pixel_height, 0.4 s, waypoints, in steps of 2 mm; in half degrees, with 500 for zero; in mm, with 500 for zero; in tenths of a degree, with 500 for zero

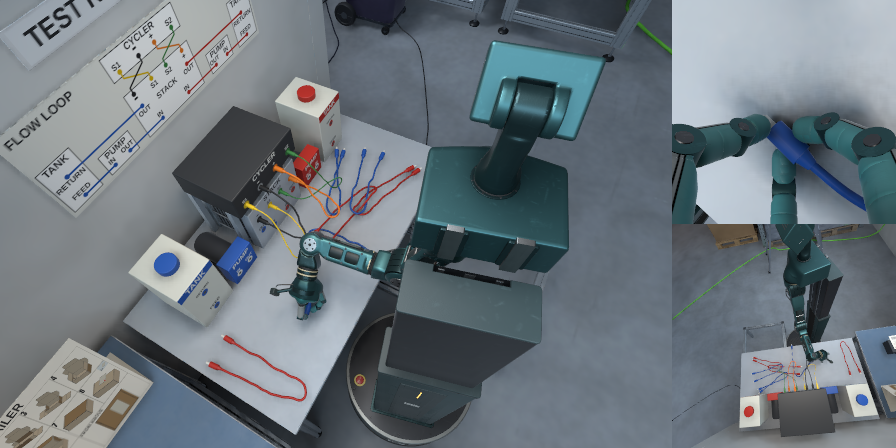R -167 1215 403, -7 96 -26, 28 27 92, 19, tips 0 -20 152, 14 8 152, -14 8 151. Base. Camera 2055, -6 86 50, 100 6 0

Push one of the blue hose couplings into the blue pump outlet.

R306313418466516515485t500504498i493496497m505497498 B500500500
